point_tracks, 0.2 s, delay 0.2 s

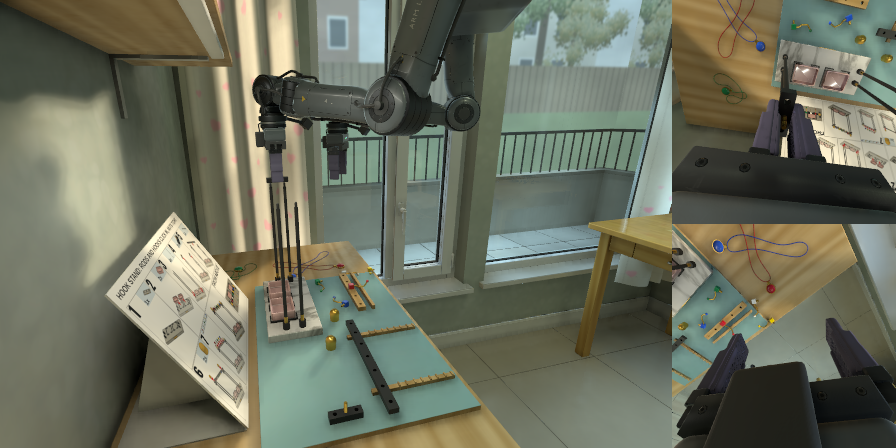R 8 -162 1079, 2 95 30, 24 -29 93, 94. L -153 -122 884, 2 95 30, 24 29 -93, 15. Base. Camera 472, -2 -95 -30
0: (336.8, 132.8, 1.043)
1: (333.1, 174.8, 1.026)
2: (341.5, 169.3, 1.132)
10: (272.6, 127.9, 0.848)
11: (276.5, 176.9, 0.868)
12: (275.5, 174.8, 0.900)
base: (0.000, 0.000, 0.000)

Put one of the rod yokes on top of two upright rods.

0: (336.7, 132.8, 1.043)
1: (333.0, 174.9, 1.026)
2: (341.4, 169.3, 1.131)
10: (273.1, 132.2, 0.851)
11: (276.8, 180.7, 0.874)
12: (276.0, 178.9, 0.900)
